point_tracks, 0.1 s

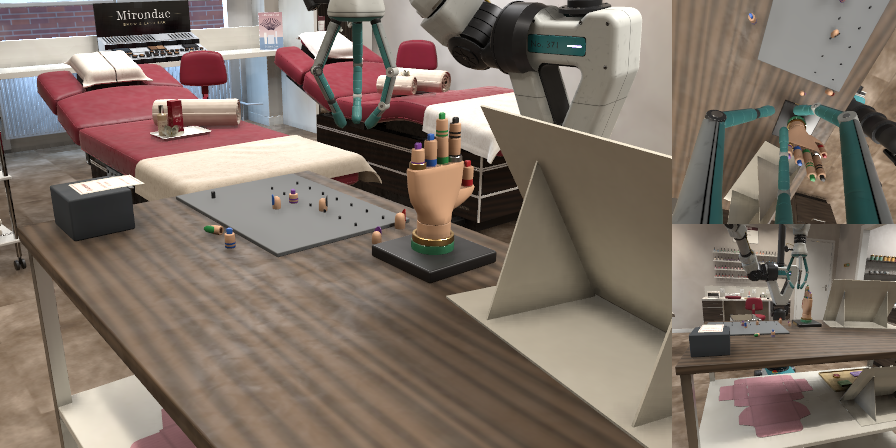R 30 -160 1078, 0 94 33, 90 -15 41, 33, tips 0 -23 199, 20 12 199, -20 12 200. Base. Camera 1285, -2 -94 -33
0: (355.3, 35.9, 1.038)
1: (339.1, 119.2, 1.067)
2: (370.3, 116.1, 1.089)
3: (0.000, -0.023, 0.199)
4: (0.020, 0.012, 0.199)
5: (-0.020, 0.012, 0.200)
base: (0.000, 0.000, 0.000)

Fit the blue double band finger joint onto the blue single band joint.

0: (317.6, 55.5, 1.058)
1: (302.1, 136.4, 1.089)
2: (334.9, 133.6, 1.107)
5: (-0.020, 0.011, 0.199)
